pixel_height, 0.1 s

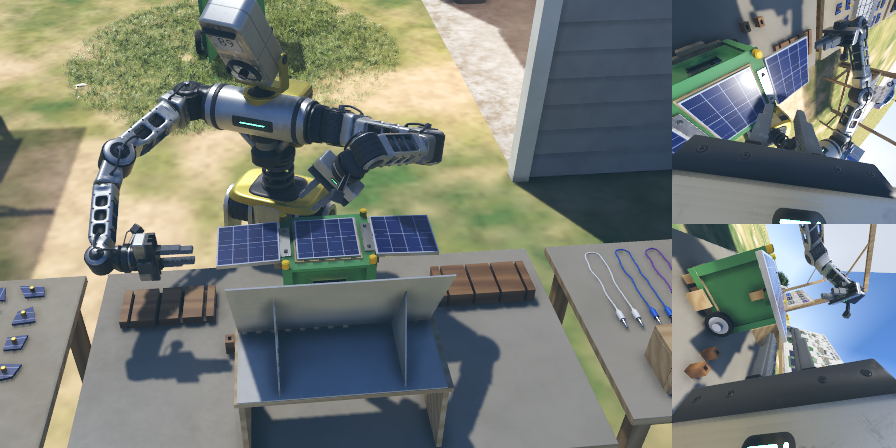R -350 1086 1307, 100 -3 5, -3 -100 -1, 22. L -57 920 1299, -58 77 27, -69 -64 32, 30. Base. Camera 1334, 0 61 80, 100 0 0

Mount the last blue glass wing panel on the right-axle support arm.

R182251259500500500500 L310198414 B500500500
